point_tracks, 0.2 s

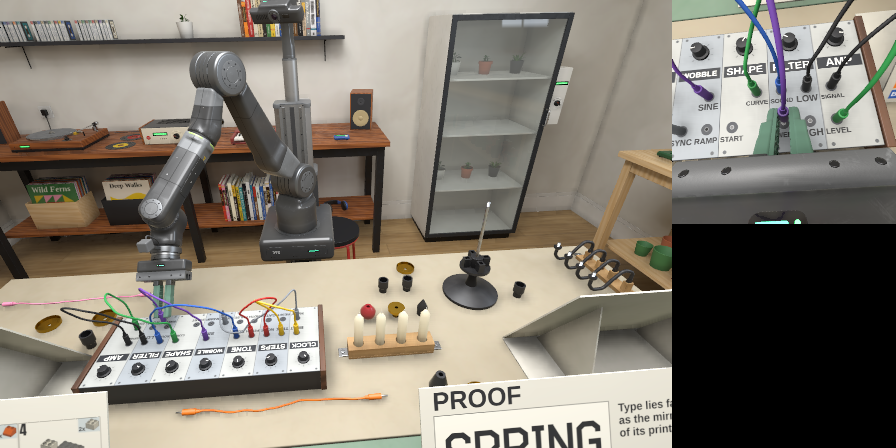R -403 206 809, 6 97 -23, -100 5 -5, 10. Base. Camera 668, -2 -87 -49
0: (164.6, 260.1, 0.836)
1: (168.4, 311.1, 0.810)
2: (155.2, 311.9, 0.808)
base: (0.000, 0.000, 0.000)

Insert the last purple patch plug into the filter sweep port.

0: (165.1, 260.2, 0.837)
1: (166.7, 311.4, 0.810)
2: (157.9, 311.9, 0.809)
